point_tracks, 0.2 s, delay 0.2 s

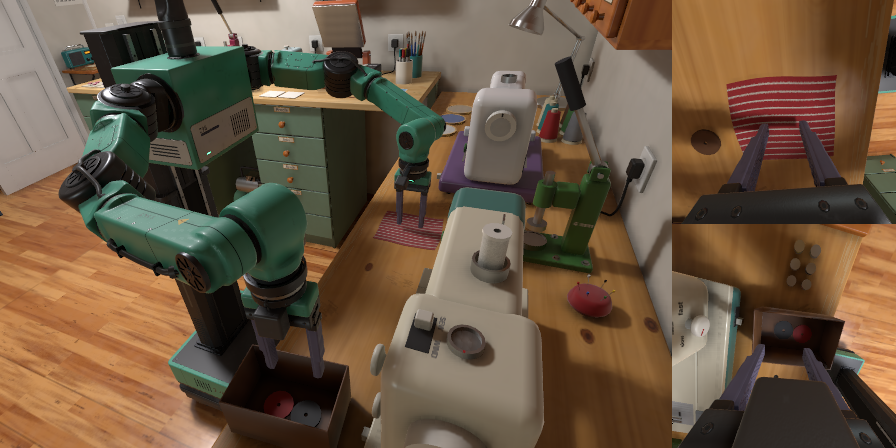R -56 187 504, 7 83 56, -96 -9 25, 56. L 192 -8 963, 7 83 56, -92 -16 35, 44. Camera 1330, -7 -83 -56
0: (280.5, 298.3, 0.437)
1: (320.3, 366.9, 0.495)
2: (267.8, 356.6, 0.514)
10: (411.7, 178.6, 0.896)
11: (397.2, 218.0, 0.974)
12: (421.9, 222.1, 0.952)

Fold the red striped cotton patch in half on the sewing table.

0: (280.0, 297.9, 0.437)
1: (319.9, 366.5, 0.495)
2: (267.4, 356.2, 0.514)
10: (411.3, 184.3, 0.904)
11: (397.1, 223.0, 0.983)
12: (421.6, 227.0, 0.960)
